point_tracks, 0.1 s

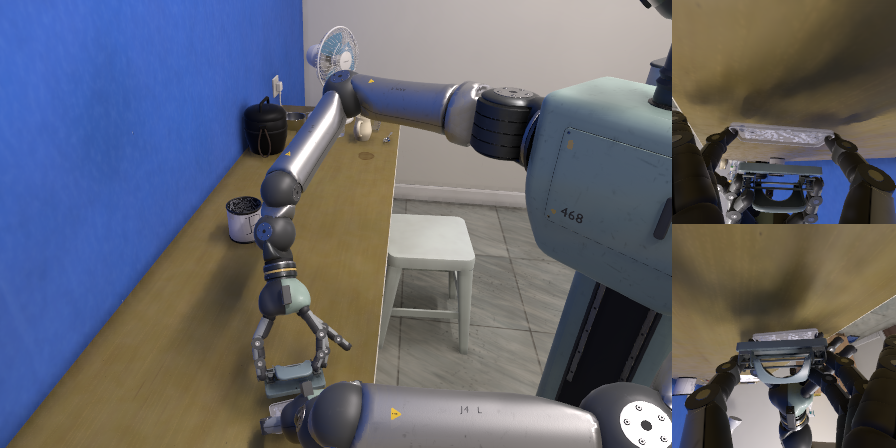R -75 243 842, 16 97 -19, 97 -12 21, 89, tips 0 -56 149, 23 104 128, 0 51 148, -23 34 148. L -58 320 813, -21 30 93, -95 16 -26, 100, tips 0 57 145, 23 -103 129, 0 -61 147, -23 -103 129. Camera 724, 1 -86 -52
0: (282.5, 293.6, 0.865)
1: (261.0, 367.8, 0.831)
2: (322.6, 356.5, 0.854)
3: (0.000, -0.056, 0.149)
4: (0.023, 0.104, 0.128)
5: (0.000, 0.051, 0.148)
6: (-0.023, 0.034, 0.148)
10: (312.1, 418.3, 0.702)
11: (265.3, 422.4, 0.798)
12: (334.6, 403.6, 0.829)
13: (0.000, 0.057, 0.145)
14: (0.023, -0.103, 0.129)
15: (0.000, -0.061, 0.147)
16: (-0.023, -0.103, 0.129)

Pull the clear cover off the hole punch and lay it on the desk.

0: (283.9, 282.3, 0.888)
1: (260.5, 351.5, 0.859)
2: (313.1, 347.6, 0.869)
3: (0.000, -0.038, 0.149)
4: (0.023, 0.104, 0.129)
5: (0.000, 0.037, 0.148)
6: (-0.023, 0.022, 0.146)
10: (312.5, 415.5, 0.704)
11: (270.0, 420.9, 0.801)
12: (330.3, 403.5, 0.830)
13: (0.000, 0.041, 0.146)
14: (0.023, -0.104, 0.128)
15: (0.000, -0.039, 0.149)
16: (-0.023, -0.104, 0.128)
